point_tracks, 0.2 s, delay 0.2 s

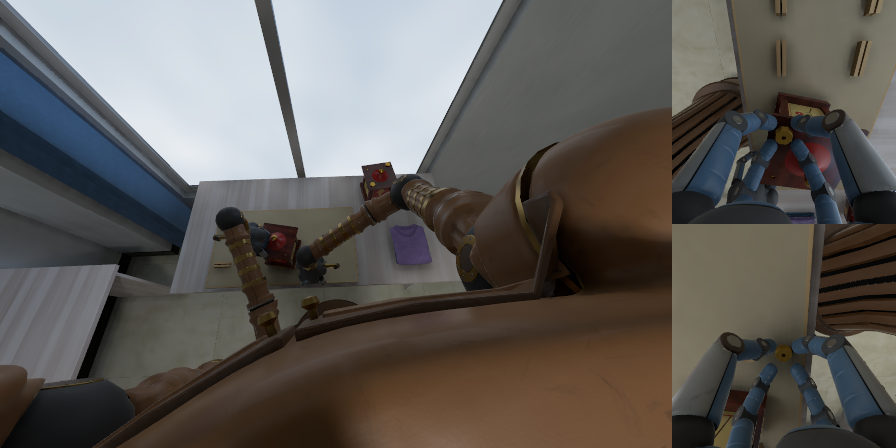R -106 242 1071, 0 44 90, -69 65 -32, 37, tips 0 -28 178, 29 0 179, -1 28 179, -28 1 179. L -329 109 955, 0 43 90, -74 -61 29, 36, tips 0 27 179, 28 0 179, 0 -28 179, -29 0 179. Camera 1848, 0 -44 -90
0: (310.5, 267.2, 0.963)
1: (317.2, 269.4, 1.080)
2: (308.6, 278.1, 1.062)
3: (0.000, -0.028, 0.178)
4: (0.029, 0.000, 0.179)
5: (-0.001, 0.028, 0.179)
6: (-0.028, 0.001, 0.179)
10: (247.8, 238.0, 0.847)
11: (253.7, 244.3, 0.963)
12: (262.1, 252.7, 0.946)
13: (0.000, 0.027, 0.179)
14: (0.028, 0.000, 0.179)
15: (0.000, -0.028, 0.179)
16: (-0.029, 0.000, 0.179)

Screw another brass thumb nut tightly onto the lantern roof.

6: (-0.029, 0.001, 0.179)
10: (247.6, 237.9, 0.844)
11: (252.2, 245.8, 0.958)
12: (263.3, 251.1, 0.947)
16: (-0.028, 0.000, 0.179)
